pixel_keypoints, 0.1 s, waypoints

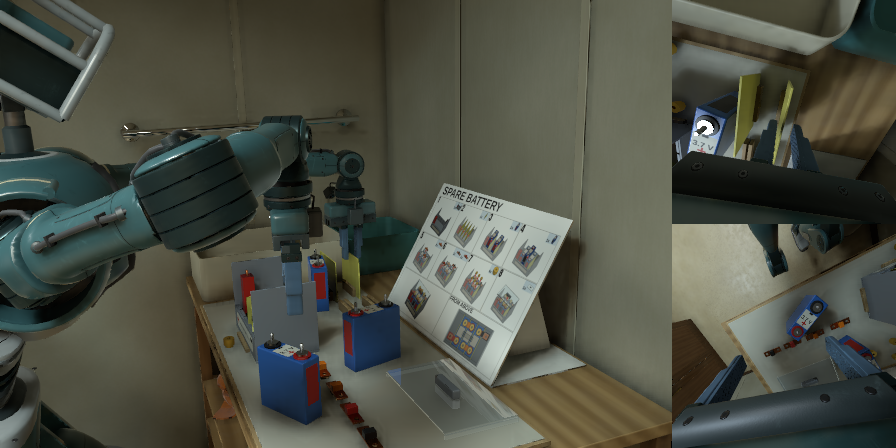R -61 92 859, 4 97 23, -13 -23 97, 110. L 36 68 1444, 4 97 23, 94 -11 31, 20. Base. Camera 1289, -5 -97 -23

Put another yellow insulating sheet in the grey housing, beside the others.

R451471500459622500453576500 L513485505524557506505561504 B500500500
